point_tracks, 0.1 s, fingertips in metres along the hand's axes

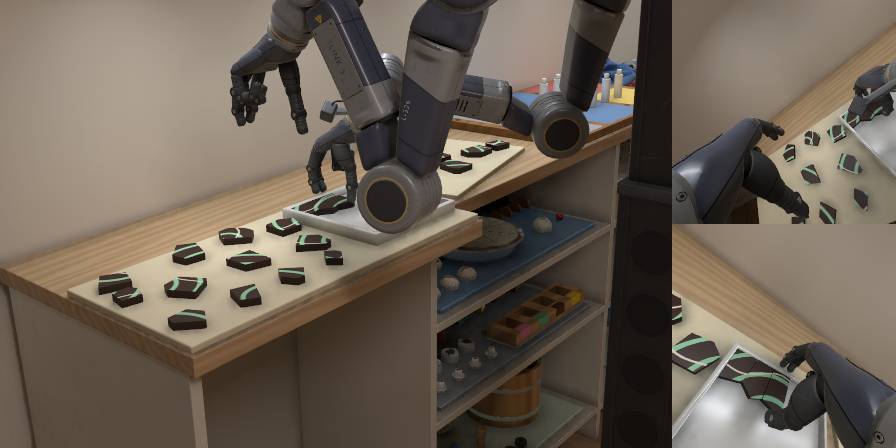R -2 -61 1602, 4 94 33, -68 -22 70, 67, tips 15 6 125, 24 88 125, 6 88 125, -10 40 66, -21 39 59. L -93 -151 1318, 4 94 34, 74 20 -64, 96, tips 15 12 123, 23 -106 124, 6 -106 125, -10 -40 66, -21 -39 60. Base. Camera 532, -4 -94 -34
0: (331.1, 123.0, 1.562)
1: (350.7, 193.7, 1.571)
2: (317.4, 184.3, 1.632)
3 thumb: (0.015, 0.006, 0.125)
4 index: (0.024, 0.088, 0.125)
5 middle: (0.006, 0.088, 0.125)
6 ring: (-0.010, 0.040, 0.066)
7 little: (-0.021, 0.039, 0.059)
10: (266.8, 37.5, 1.278)
11: (300.3, 125.2, 1.281)
12: (245.1, 115.3, 1.355)
13 thumb: (0.015, 0.012, 0.123)
14 index: (0.023, -0.106, 0.124)
15 middle: (0.006, -0.106, 0.125)
16 ring: (-0.010, -0.040, 0.066)
17 little: (-0.021, -0.039, 0.060)
base: (0.000, 0.000, 0.000)

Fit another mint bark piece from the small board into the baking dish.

0: (331.6, 121.0, 1.562)
1: (351.2, 191.6, 1.571)
2: (317.9, 182.3, 1.632)
5 middle: (0.006, 0.087, 0.125)
6 ring: (-0.010, 0.040, 0.065)
10: (267.0, 37.4, 1.278)
11: (300.4, 125.2, 1.281)
12: (245.2, 115.2, 1.355)
16 ring: (-0.010, -0.040, 0.067)
17 little: (-0.020, -0.039, 0.060)
